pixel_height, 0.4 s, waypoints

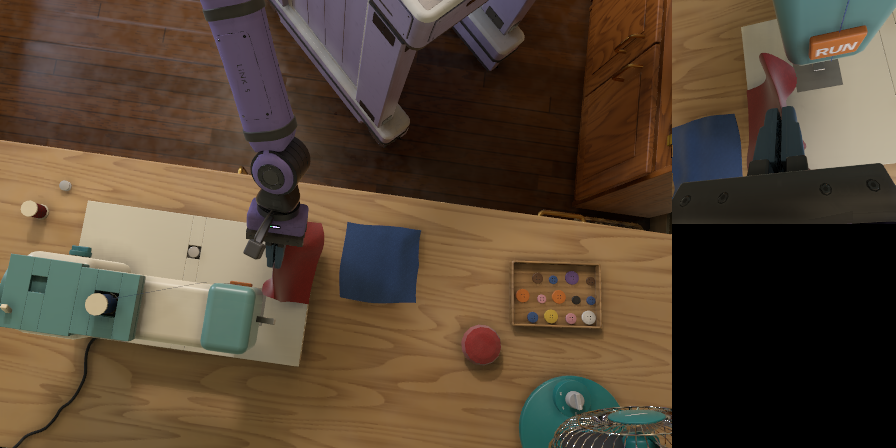R -93 983 67, -10 70 -70, -99 1 15, 2. Camera 1149, 1 99 12, 100 -1 0

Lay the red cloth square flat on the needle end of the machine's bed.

R229243144500500500502
